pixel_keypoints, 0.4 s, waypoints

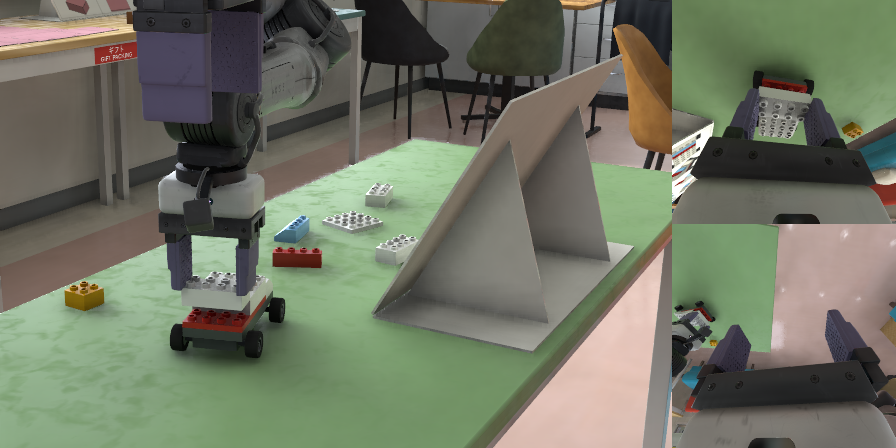R -78 -84 636, -1 96 29, -20 28 -94, 94. L -124 53 1065, -2 96 29, -98 -7 18, 57. Base. Camera 1151, 2 -96 -29

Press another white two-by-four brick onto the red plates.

R366079500 L375418506347585505409593507 B500500500
